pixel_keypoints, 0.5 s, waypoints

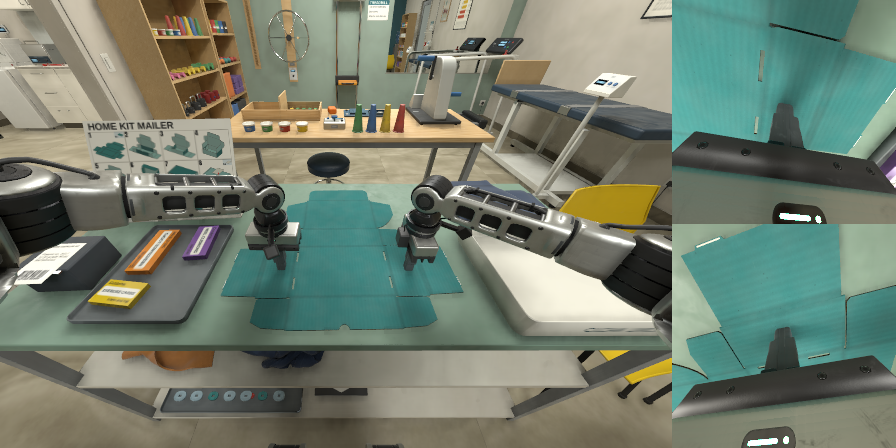R 183 103 563, 0 76 65, -2 65 -76, 0. L -137 101 564, 0 76 64, -100 -2 1, 0. Base. Head 0 40. Camera 455, 0 -77 -64

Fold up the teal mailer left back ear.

R570476482549515531556556428 L432461498426520498456520497 B500500500 E500500
